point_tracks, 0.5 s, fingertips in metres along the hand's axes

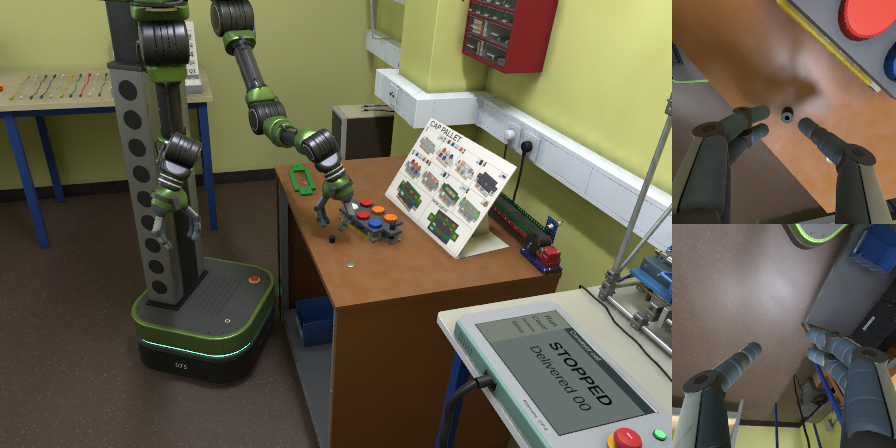R -407 40 1383, 12 88 46, 74 -39 55, 50, tips 0 -34 146, 12 33 146, -12 33 146. L -7 -2 1528, -12 85 52, 91 30 -29, 31, tips 0 25 145, 12 -24 147, -12 -24 147. Base. Camera 826, 4 -86 -50
0: (167.5, 197.1, 1.328)
1: (167.4, 243.9, 1.364)
2: (191.4, 233.1, 1.402)
3 thumb: (0.000, -0.034, 0.146)
4 index: (0.012, 0.033, 0.146)
5 middle: (-0.012, 0.033, 0.146)
10: (337.3, 185.8, 1.466)
11: (340.5, 225.1, 1.520)
12: (324.4, 219.8, 1.535)
13 thumb: (0.000, 0.025, 0.145)
14 index: (0.012, -0.024, 0.147)
15 middle: (-0.012, -0.024, 0.147)
base: (0.000, 0.000, 0.000)

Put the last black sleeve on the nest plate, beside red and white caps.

0: (167.6, 199.7, 1.324)
1: (167.5, 246.4, 1.361)
2: (191.6, 235.4, 1.399)
10: (337.9, 188.1, 1.461)
11: (340.9, 227.2, 1.517)
12: (324.8, 221.8, 1.532)
13 thumb: (0.000, 0.025, 0.146)
14 index: (0.012, -0.023, 0.147)
15 middle: (-0.012, -0.025, 0.147)
base: (0.001, -0.002, 0.000)
